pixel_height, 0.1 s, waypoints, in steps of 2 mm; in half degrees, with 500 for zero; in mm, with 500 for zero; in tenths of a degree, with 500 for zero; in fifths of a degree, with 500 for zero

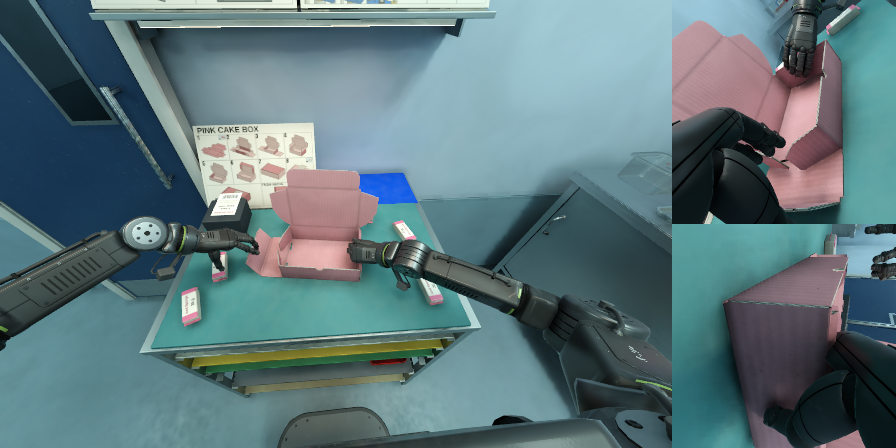R 72 548 408, -2 68 73, -100 0 -3, 3, tips 14 33 103, 19 49 105, 4 48 104, -10 48 102, -23 48 92. L -250 479 334, 17 98 10, -87 20 -45, 81, tips 13 8 104, 18 -86 105, 4 -87 105, -11 -87 102, -23 -85 87. Base. Head -5 46. Camera 1452, 0 72 69, 100 0 0

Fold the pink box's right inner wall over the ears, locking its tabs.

R358251452500498500497t504534478i497480490m500489495r500496498l499499499 L238258487500500500499t500500500i500499500m500500500r500500500l500500500 B500500500 E499500
